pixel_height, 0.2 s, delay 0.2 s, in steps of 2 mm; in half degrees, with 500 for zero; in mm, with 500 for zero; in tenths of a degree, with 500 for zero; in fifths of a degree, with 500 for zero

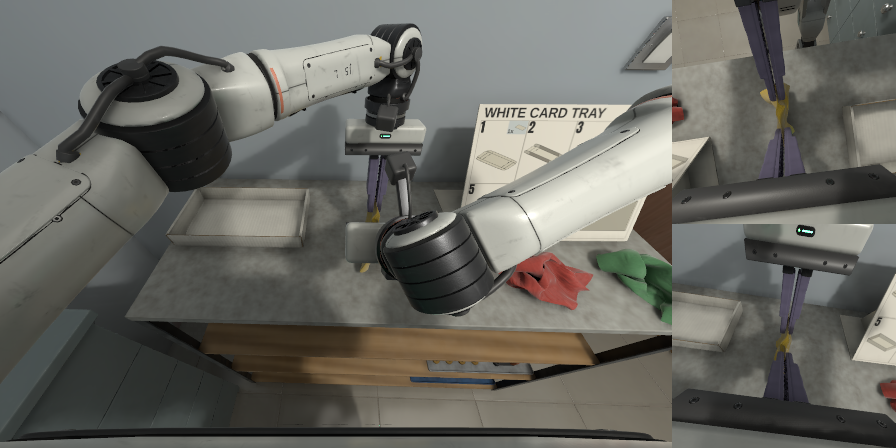R 80 335 274, 2 72 70, 100 0 -3, 3. L 81 339 353, 0 99 -15, -100 1 2, 4. Base. Head 0 49. Camera 1352, 0 75 66, 100 0 0

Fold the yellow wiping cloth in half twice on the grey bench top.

R377232508500500500497 L373204507500500500496 B500500500 E501500
